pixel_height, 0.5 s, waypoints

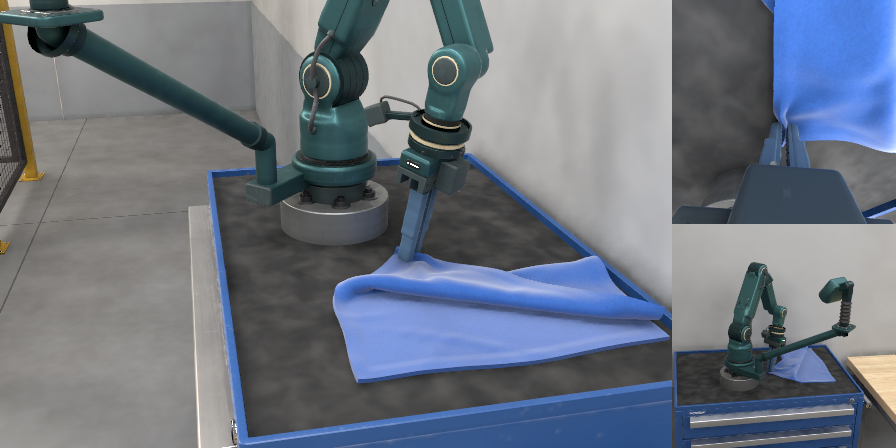R 90 375 796, -16 98 13, -63 0 -78, 5. Camera 391, 0 39 92, 100 0 0

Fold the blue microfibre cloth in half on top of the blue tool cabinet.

R407245022500500500495
